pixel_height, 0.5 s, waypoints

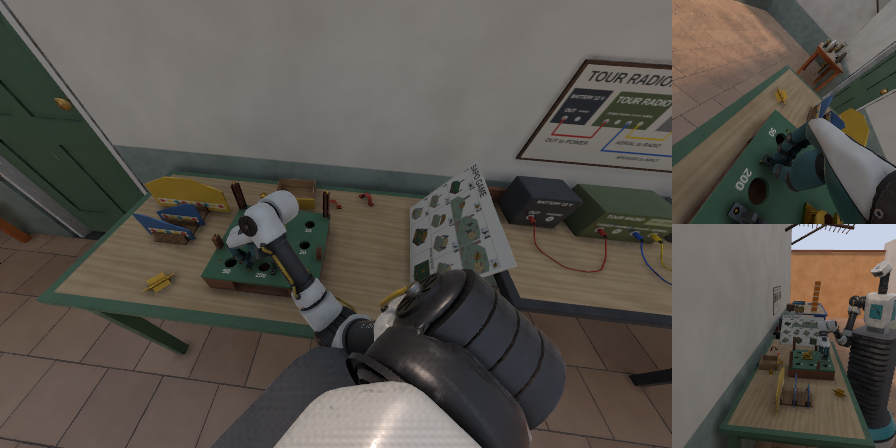R -230 549 357, -4 100 2, -100 -4 2, 1, tips 15 37 124, 23 54 125, 6 52 126, -11 42 56, -22 42 51. Base. Head -46 46. Camera 665, 3 74 67, 100 -4 0

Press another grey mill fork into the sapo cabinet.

R248258111500498500499t502516494i498492497m500492496r500500500l500500500 B500500500
